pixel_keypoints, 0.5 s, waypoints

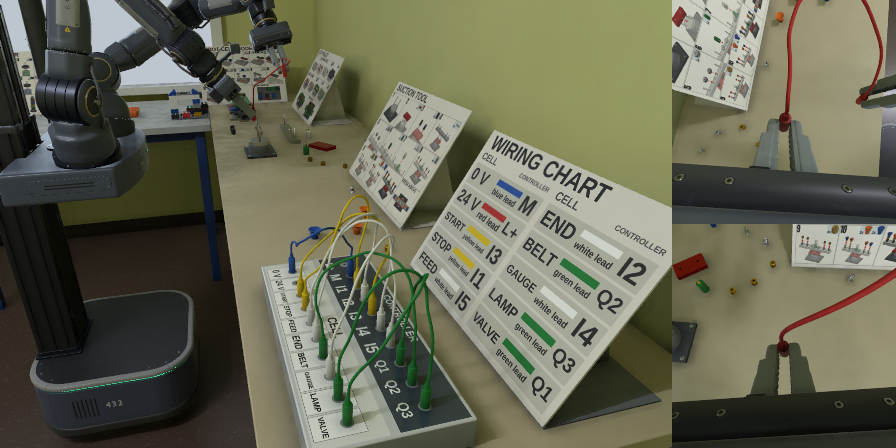R -233 -302 1319, 59 58 56, 41 38 -83, 10. L -150 -437 1370, 35 93 -5, -92 33 -21, 10. Base. Camera 1267, 0 -91 -42

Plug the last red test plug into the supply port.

R381282499412329496414332502 L442269563446319542453318541 B500500500
